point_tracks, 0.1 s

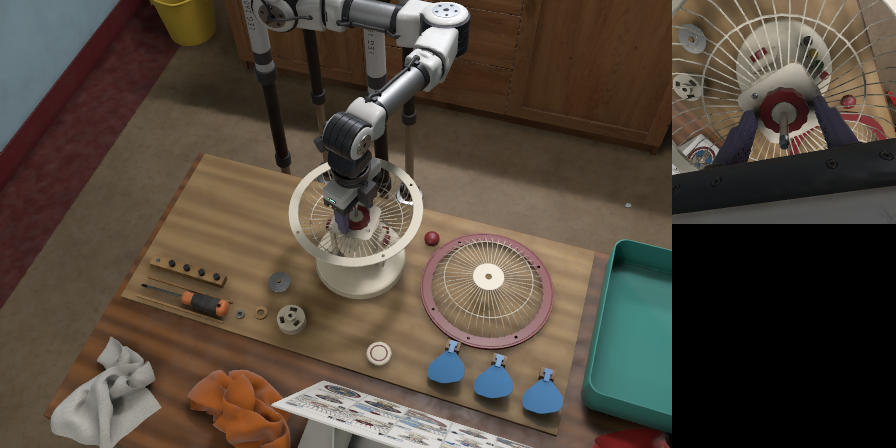R 37 -19 1362, 8 56 83, 63 -67 39, 63. Base. Camera 1297, -8 -56 -83
0: (350.5, 173.9, 1.263)
1: (341.0, 227.6, 1.346)
2: (368.1, 198.2, 1.378)
base: (0.000, 0.000, 0.000)

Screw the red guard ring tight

0: (351.0, 173.7, 1.263)
1: (351.2, 230.8, 1.340)
2: (359.0, 194.9, 1.385)
